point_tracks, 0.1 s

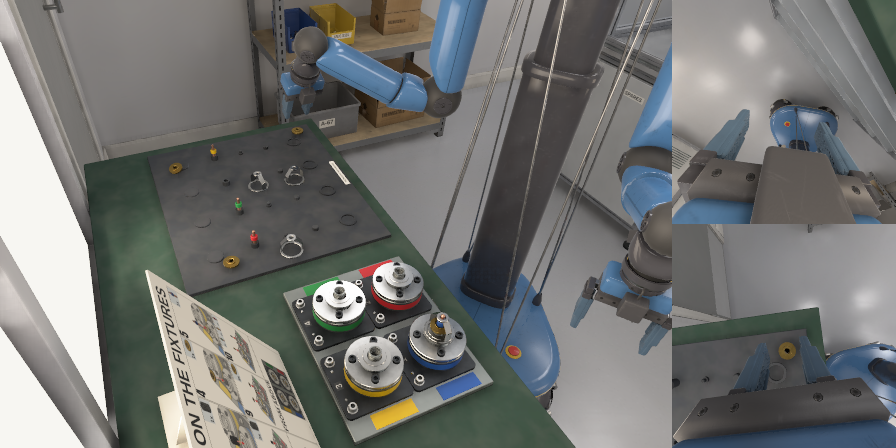R -103 -293 1276, -21 43 88, 89 -28 35, 43. L 447 174 812, -2 75 66, -87 -34 36, 94. Base. Camera 704, 2 -75 -66
0: (302.3, 76.7, 1.170)
1: (283.6, 111.2, 1.265)
2: (306.3, 106.3, 1.287)
10: (640.8, 280.0, 0.732)
11: (572.8, 315.1, 0.832)
12: (647.3, 344.5, 0.791)
base: (0.000, 0.000, 0.000)

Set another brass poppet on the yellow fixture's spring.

0: (302.4, 78.7, 1.174)
1: (283.7, 112.9, 1.269)
2: (306.3, 108.0, 1.291)
10: (640.9, 280.2, 0.732)
11: (572.8, 315.3, 0.832)
12: (647.4, 344.6, 0.791)
